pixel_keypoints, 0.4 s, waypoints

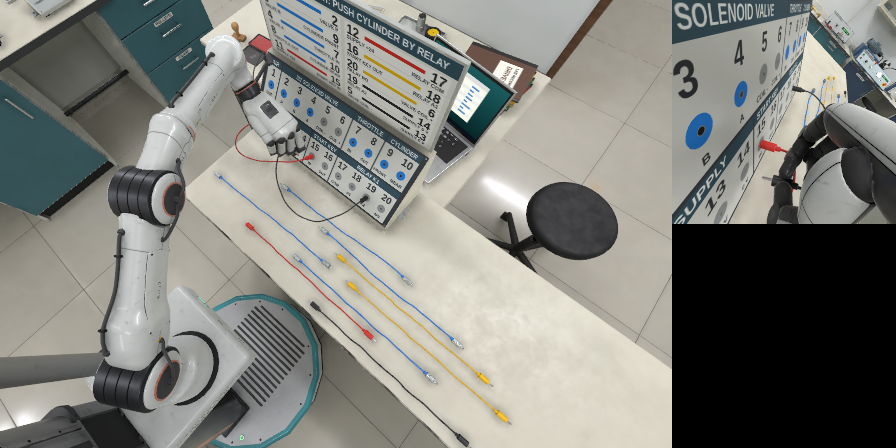R -150 -228 945, 1 47 88, 77 56 -31, 0, tips 24 53 154, 27 79 157, 9 64 89, -14 61 79, -32 60 72. Base. Camera 892, -5 -35 -93

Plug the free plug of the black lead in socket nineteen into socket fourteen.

R445351512448389513454396510t502511495i502489493m500500500r500500500l501500501 B500500500
